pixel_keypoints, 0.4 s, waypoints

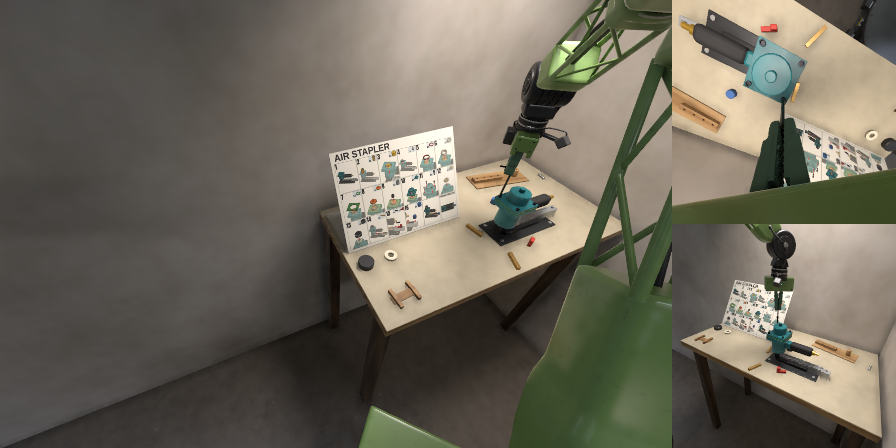R 481 -139 816, 2 71 70, -45 64 -63, 4. Base. Head 23 45. Camera 692, 0 -71 -71

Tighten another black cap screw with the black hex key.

R689364497669421494670426501 B500500500
